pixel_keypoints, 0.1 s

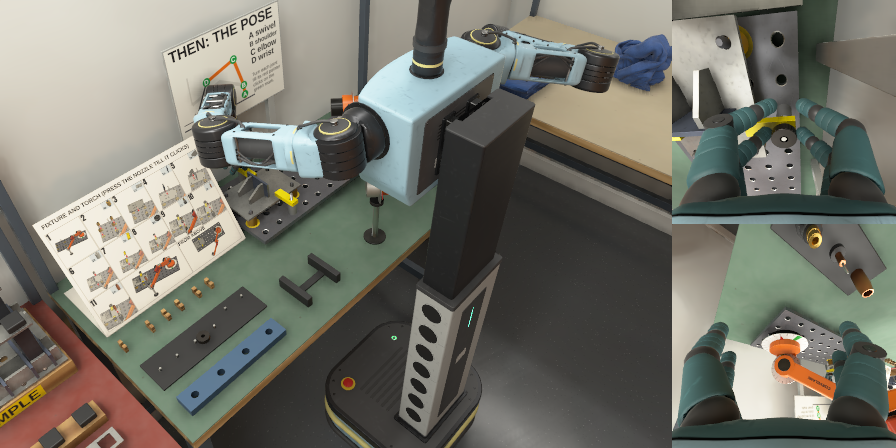R 317 -372 1714, -49 57 65, -12 70 -70, 112, tips 19 -66 131, 19 66 131, -19 66 131, -19 -66 131. L -282 -162 1629, 3 70 71, -67 -51 53, 18, tips 19 20 130, 19 -15 129, -19 -21 130, -19 22 131. Base. Camera 1987, -1 -71 -70

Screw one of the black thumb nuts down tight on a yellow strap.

R633263500606291500607328500t500500500i500500500m500500500r500500500 L396359497392409494410414499t500506501i500490502m500494501r500505500 B500500500
